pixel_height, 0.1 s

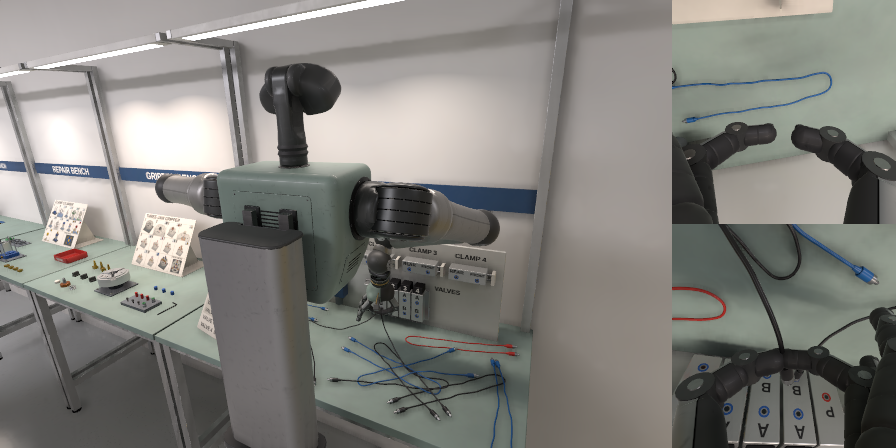R 123 688 1103, 5 97 25, -98 0 19, 0, tips 0 -8 129, 23 77 145, 0 4 130, -23 77 145. L -343 590 1381, 5 100 4, -67 0 75, 11, tips 0 15 129, 23 -101 130, 0 -14 131, -23 -101 130. Base. Camera 793, -2 31 95, 100 5 0

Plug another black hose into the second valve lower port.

R383314091500516500500t500505497i500500500m500492495r500501500 L259261203500500500501t500501500i500498499m500500500r500498499 B500500500
